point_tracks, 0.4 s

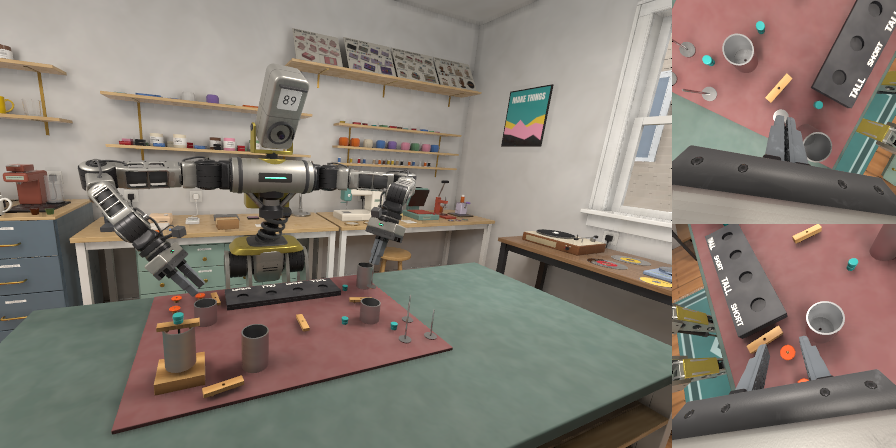R -364 163 803, 62 74 26, 13 22 -97, 42. L 116 109 927, -33 95 0, -61 -21 76, 3. Base. Camera 1269, 6 -97 -22
0: (159.9, 252.6, 0.772)
1: (198.7, 280.8, 0.833)
2: (191.5, 290.8, 0.773)
10: (386.7, 221.4, 0.927)
11: (371.1, 258.0, 0.935)
12: (376.4, 260.3, 0.918)
base: (0.000, 0.000, 0.000)

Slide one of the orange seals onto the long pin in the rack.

0: (159.8, 252.6, 0.772)
1: (198.6, 280.8, 0.833)
2: (191.4, 290.8, 0.773)
10: (355.4, 215.5, 0.952)
11: (340.7, 251.3, 0.959)
12: (344.8, 253.2, 0.944)
